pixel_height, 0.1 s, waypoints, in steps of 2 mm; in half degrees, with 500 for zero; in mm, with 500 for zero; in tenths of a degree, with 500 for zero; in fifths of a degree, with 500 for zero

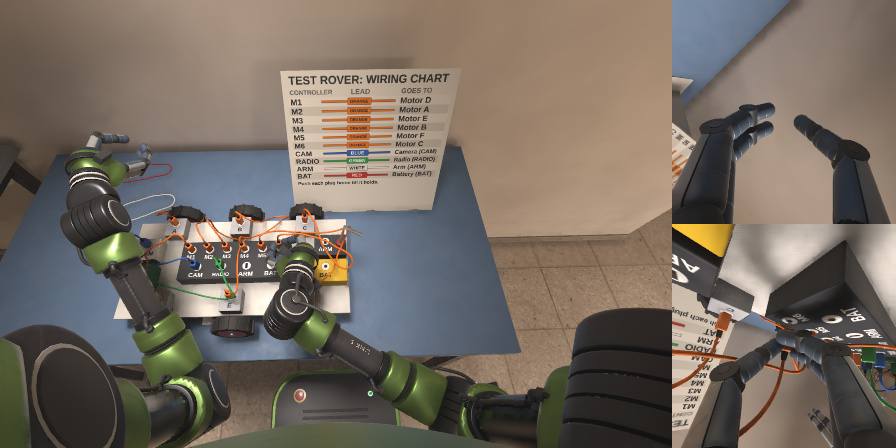R -128 699 343, -42 64 65, -69 24 -68, 0, tips 0 -10 145, 12 1 143, -12 13 147. L -443 527 498, 5 43 90, -76 -58 31, 21, tips 0 20 145, 12 -18 147, -12 -19 146. Base. Head -1 60. Camera 1647, 0 87 50, 100 0 0

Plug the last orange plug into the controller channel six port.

R281246470499500501500t500508497i500499499m500484493 L131145560499500500501t500500500i500500500m500500500 B500500500 E499500
